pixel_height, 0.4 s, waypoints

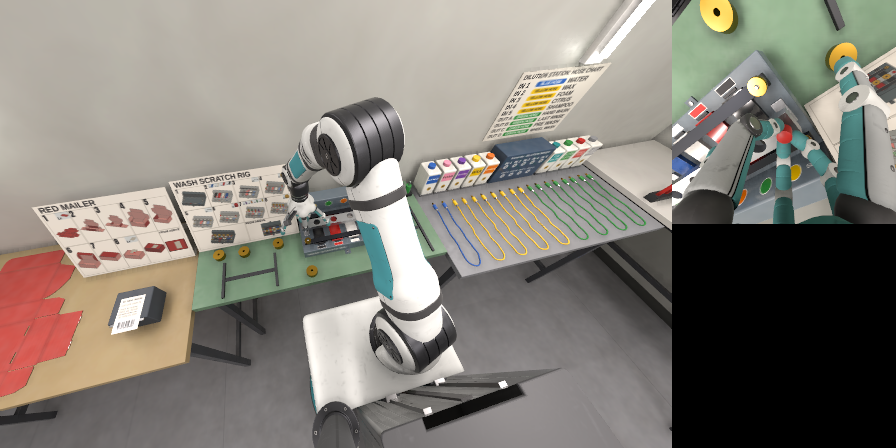R -124 723 525, 0 100 0, -23 0 97, 12, tips 0 -14 146, 89 -29 145, 9 12 146, -9 11 146, -89 -29 145. Base. Head -14 54. Camera 837, 0 81 58, 100 0 0

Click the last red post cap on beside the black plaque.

R304222109500500500488t500515491i500500500m492490494r509488493l500499500 B500500500
